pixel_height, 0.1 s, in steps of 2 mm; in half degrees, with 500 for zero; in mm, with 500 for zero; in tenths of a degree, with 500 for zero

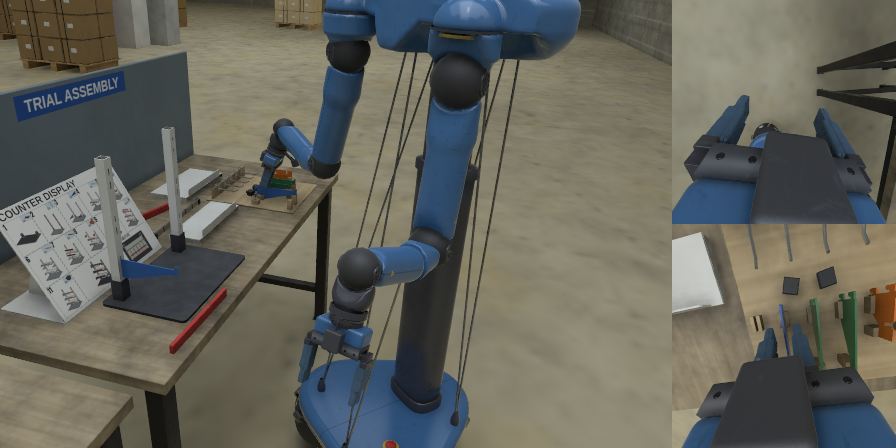R -230 719 1875, -31 95 8, 26 0 97, 24. L 17 677 755, -20 94 -28, -87 -4 49, 94. Base. Camera 1537, 2 42 91, 100 -4 0

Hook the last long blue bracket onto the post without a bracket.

R264185401500500500500 L328385430 B500500500
